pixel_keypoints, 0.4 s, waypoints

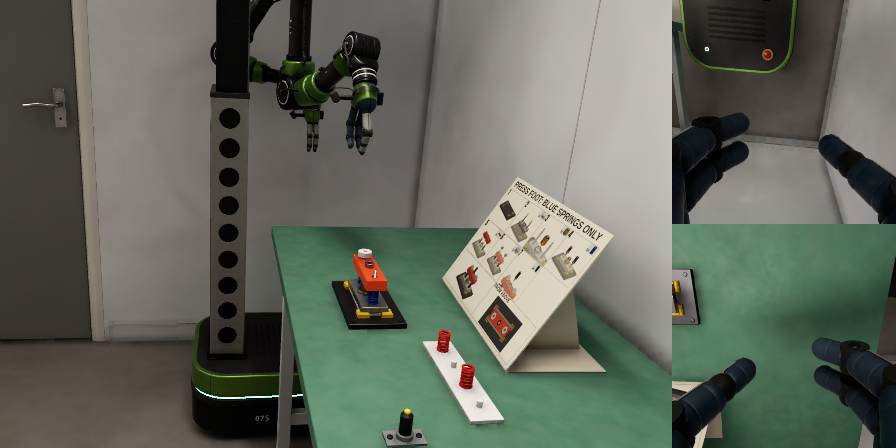R 56 -195 1512, -11 94 34, -26 -35 90, 40, tips 0 -29 145, 12 28 146, -12 29 147. L -95 -295 2308, -6 96 26, -16 -26 95, 50, tips 0 34 145, 12 -33 147, -12 -33 147. Base. Camera 1366, 7 -95 -30

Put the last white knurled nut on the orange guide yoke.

R527308500525385498517376502t500500500i500500500m500500500 L475334500t500500500i500500500m500500500 B520512499
